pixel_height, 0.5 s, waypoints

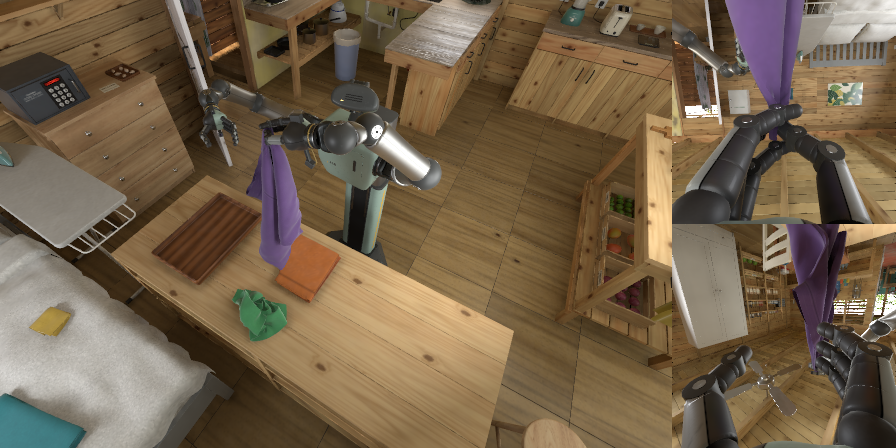R -417 765 964, 38 17 -91, 92 3 39, 75, tips 0 -47 145, 23 45 147, 0 46 147, -23 46 147. L -172 531 706, -82 31 47, -53 -11 -84, 0, tips 0 -1 141, 23 10 141, 0 -14 151, -23 10 141. Base. Camera 1312, 2 80 60, 100 -2 0

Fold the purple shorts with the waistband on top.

R223164469488463504499t500500500i500500500m500500500r500500500 L282138781487493506500t500488492i500500500m500525489r500501499 B500500500
